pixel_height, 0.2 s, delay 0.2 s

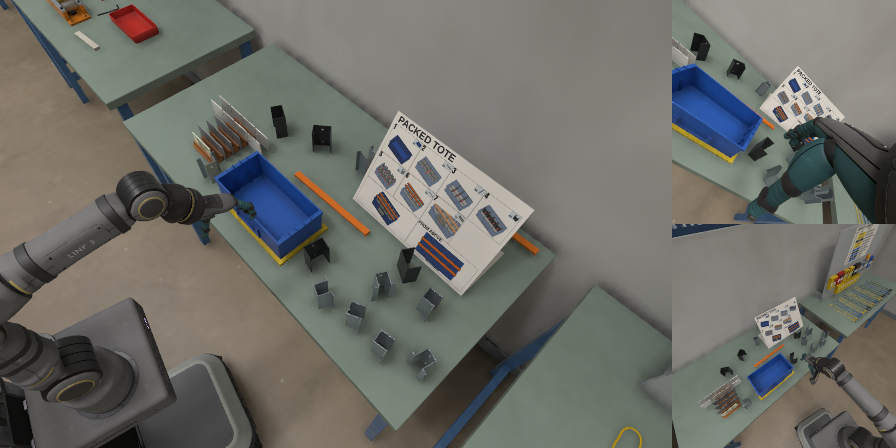R -221 724 448, 0 100 0, 85 0 52, 81, tips 13 -10 103, 18 89 104, 3 89 105. Base. Camera 1031, 0 85 52, 100 0 0

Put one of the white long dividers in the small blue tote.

R226223307 B503506502
